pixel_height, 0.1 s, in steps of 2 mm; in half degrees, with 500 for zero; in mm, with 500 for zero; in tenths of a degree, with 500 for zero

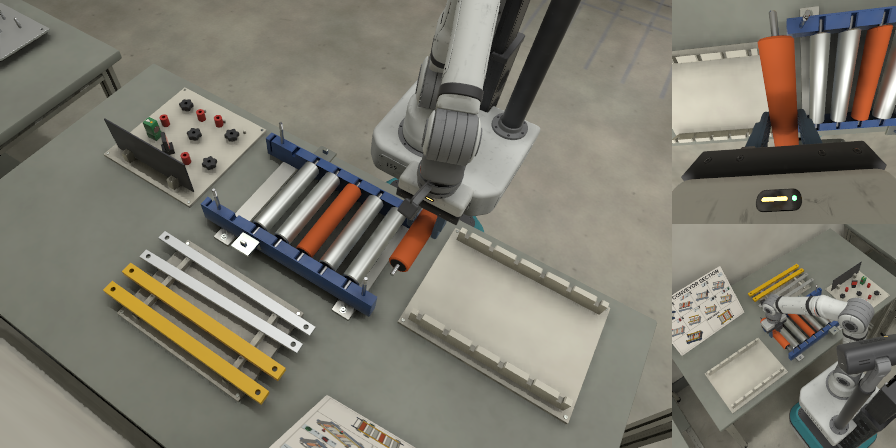R 173 727 474, 0 100 0, -84 1 55, 37. Base. Camera 1722, 2 84 55, 100 -2 0

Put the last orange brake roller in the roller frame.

R391207499501500501490 B500500500
